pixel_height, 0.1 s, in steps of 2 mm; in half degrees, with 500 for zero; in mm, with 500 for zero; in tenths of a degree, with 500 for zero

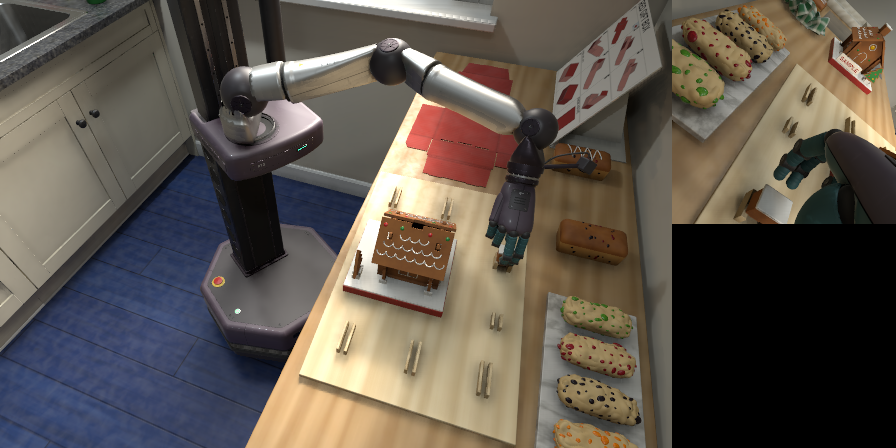R 339 695 557, 0 100 0, -31 0 -95, 44, tips 15 17 124, 24 76 125, 6 76 125, -10 40 66, -21 39 60. Base. Camera 1612, -1 74 67, 100 1 0

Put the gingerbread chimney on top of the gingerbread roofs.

R505252450500500500491t500505500i500495500m500495500r500500500l500500500 B500500500
